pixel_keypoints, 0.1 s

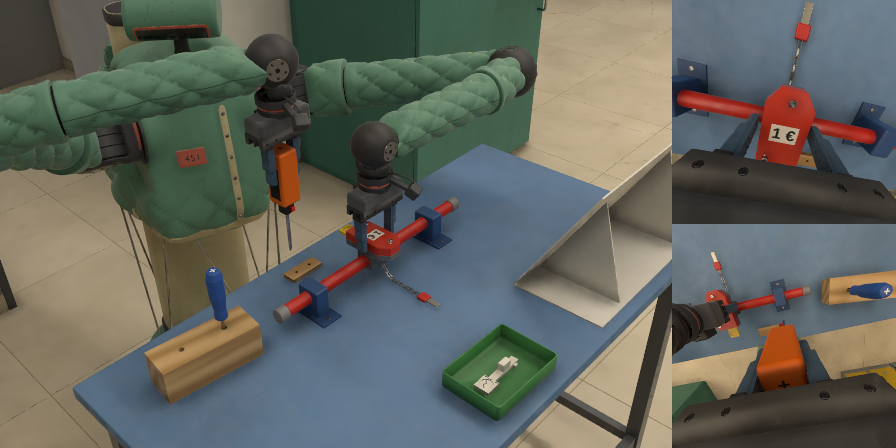R -95 -92 1351, 5 83 56, -71 42 -56, 42. L 79 26 1523, 4 83 56, -71 42 -56, 68. Base. Camera 959, -5 -83 -56

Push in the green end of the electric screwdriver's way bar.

R440329500457413498435429502 L537437497 B500500500
